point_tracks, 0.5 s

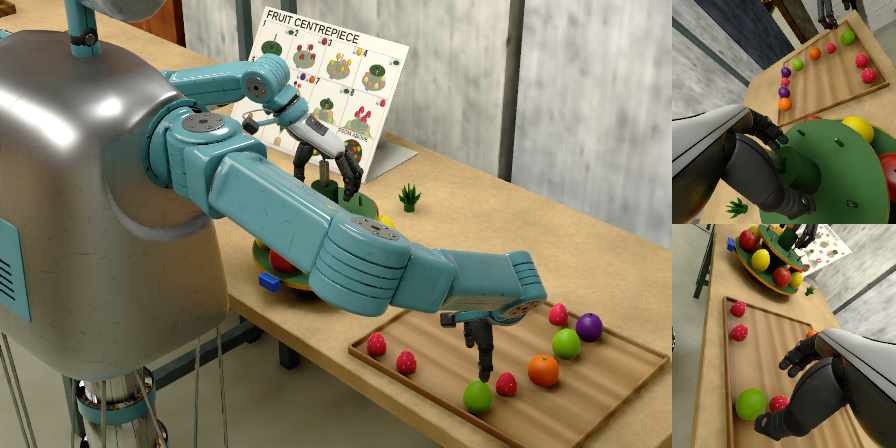R 208 192 1502, 2 86 51, -7 -51 86, 63, tips 15 8 124, 21 86 125, 4 86 125. L -20 -60 1816, 2 86 51, -96 -12 24, 70, tips 15 -4 125, 21 -89 125, 4 -90 126. Base. Camera 1897, -2 -86 -51
0: (482.9, 286.5, 1.441)
1: (483.6, 372.8, 1.466)
2: (473.0, 337.7, 1.537)
3: (0.015, 0.008, 0.124)
4: (0.021, 0.086, 0.125)
5: (0.004, 0.086, 0.125)
10: (322.0, 127.1, 1.755)
11: (299.3, 186.3, 1.827)
12: (348.6, 192.0, 1.805)
13: (0.015, -0.004, 0.125)
14: (0.021, -0.089, 0.125)
15: (0.004, -0.090, 0.126)
base: (0.000, 0.000, 0.000)

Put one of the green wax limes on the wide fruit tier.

0: (482.6, 291.3, 1.445)
1: (483.4, 377.3, 1.470)
2: (472.8, 342.0, 1.542)
10: (320.7, 99.0, 1.730)
11: (297.7, 160.2, 1.801)
12: (347.7, 165.7, 1.779)
14: (0.021, -0.088, 0.125)
15: (0.004, -0.089, 0.126)
